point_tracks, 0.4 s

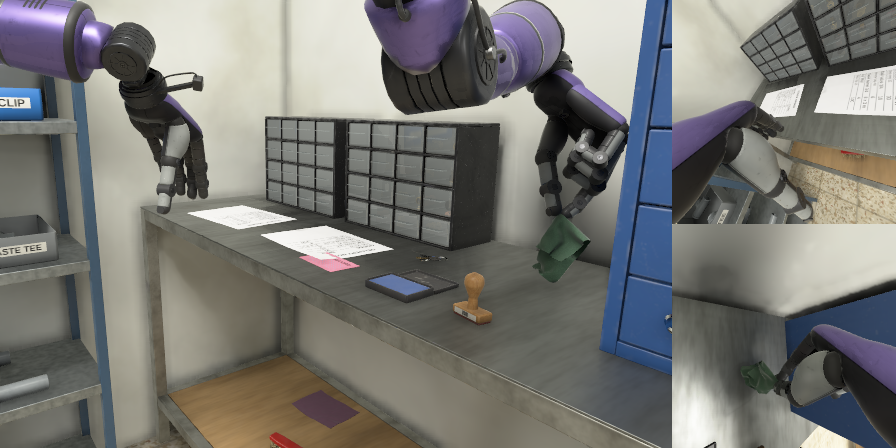R 418 -32 953, -34 93 -14, 94 32 -12, 0, tips 26 71 216, 29 95 218, 12 78 110, -18 75 98, -39 73 89. L -350 -63 1175, -1 98 22, -11 21 -97, 168, tips 26 19 216, 37 -182 218, 7 -183 219, -22 -184 213, -49 -181 180. Camera 1207, 1 -98 -22
0: (577.9, 147.1, 0.970)
1: (555.1, 204.2, 0.954)
2: (565.8, 207.6, 0.952)
3: (0.026, 0.071, 0.216)
4: (0.029, 0.095, 0.218)
5: (0.012, 0.078, 0.110)
6: (-0.018, 0.075, 0.098)
7: (-0.039, 0.073, 0.089)
10: (179.2, 142.3, 1.149)
11: (164.0, 202.5, 1.083)
12: (197.3, 189.1, 1.266)
13: (0.026, 0.019, 0.216)
14: (0.037, -0.182, 0.218)
15: (0.007, -0.183, 0.219)
16: (-0.022, -0.184, 0.213)
17: (-0.049, -0.181, 0.180)

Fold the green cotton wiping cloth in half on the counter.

0: (589.6, 145.6, 0.963)
1: (573.0, 207.3, 0.959)
2: (584.1, 209.3, 0.958)
3: (0.028, 0.088, 0.210)
4: (0.031, 0.080, 0.213)
5: (0.012, 0.079, 0.110)
6: (-0.018, 0.076, 0.097)
7: (-0.038, 0.073, 0.089)
10: (179.2, 142.2, 1.149)
11: (164.1, 202.5, 1.083)
12: (197.3, 189.1, 1.266)
